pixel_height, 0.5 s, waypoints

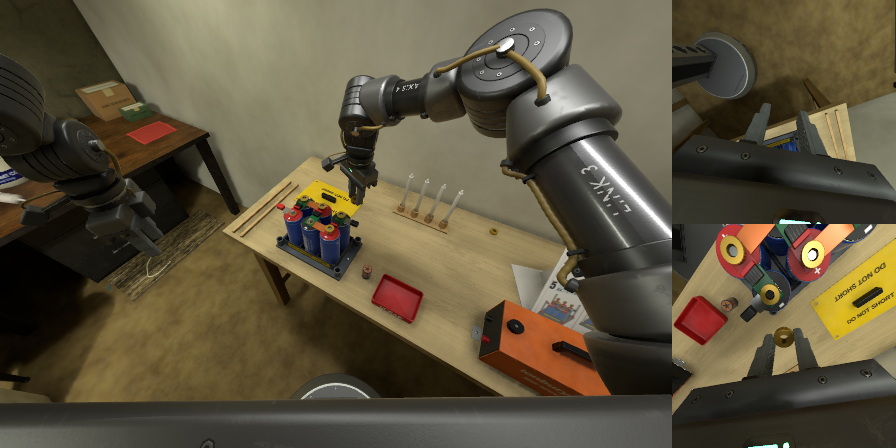R 59 456 492, 0 100 0, -51 0 86, 27. L -376 376 271, 0 100 0, -39 0 92, 37. Base. Camera 674, 0 76 65, 100 0 0

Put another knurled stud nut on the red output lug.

R355197217500500500473 L153241297500500500500 B500500636
